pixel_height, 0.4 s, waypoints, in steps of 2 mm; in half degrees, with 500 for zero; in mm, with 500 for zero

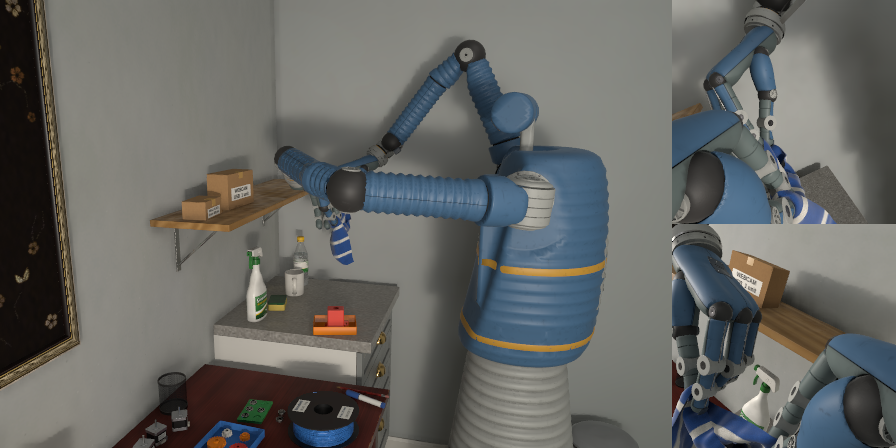R 32 364 1996, -17 95 -25, -98 -20 -8, 0, tips 26 66 199, 37 86 201, 7 82 200, -22 81 193. L -16 391 1830, 25 96 13, -27 19 -94, 0, tips 32 -87 190, 37 -112 206, 7 -80 198, -22 -81 194. Camera 1637, 0 21 98, 100 0 0

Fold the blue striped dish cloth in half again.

R344205637t503530488i500480492m501491495r500500500 L330222623500500500501t498496498i500492499m500504499r500500500
